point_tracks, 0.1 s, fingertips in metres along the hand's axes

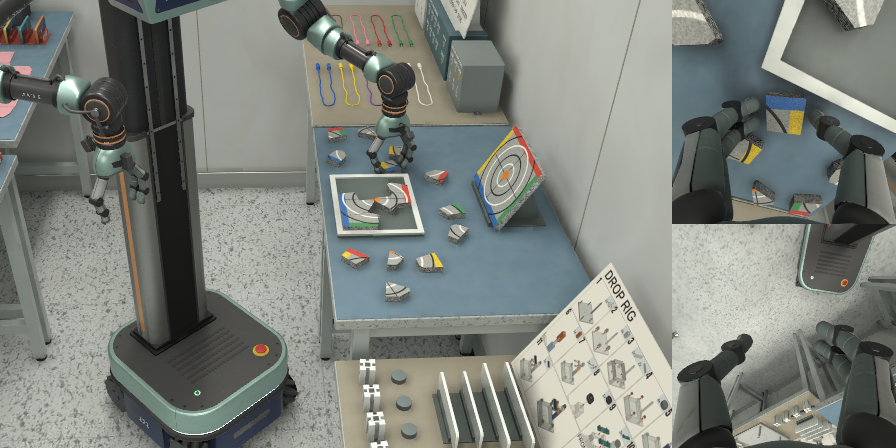R -429 -37 1634, -2 80 60, 54 -50 68, 70, tips 0 -44 146, 12 43 147, -12 43 147. L 138 -153 2072, -2 80 60, -89 26 -37, 54, tips 0 36 145, 12 -35 147, -12 -35 147. Base. Camera 1111, 4 -81 -59
0: (111.8, 153.6, 1.562)
1: (103.9, 215.7, 1.603)
2: (136.3, 193.9, 1.665)
3 thumb: (0.000, -0.044, 0.146)
4 index: (0.012, 0.043, 0.147)
5 middle: (-0.012, 0.043, 0.147)
10: (392.1, 121.3, 2.000)
11: (376.5, 166.2, 2.058)
12: (401.7, 159.5, 2.085)
13 thumb: (0.000, 0.036, 0.145)
14 index: (0.012, -0.035, 0.147)
15 middle: (-0.012, -0.035, 0.147)
base: (0.000, 0.000, 0.000)

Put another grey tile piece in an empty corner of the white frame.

0: (111.7, 153.7, 1.562)
1: (103.7, 215.8, 1.603)
2: (136.2, 194.0, 1.665)
10: (392.1, 121.3, 2.000)
11: (378.3, 165.6, 2.059)
12: (400.0, 159.9, 2.083)
13 thumb: (0.000, 0.028, 0.145)
14 index: (0.012, -0.027, 0.147)
15 middle: (-0.012, -0.027, 0.147)
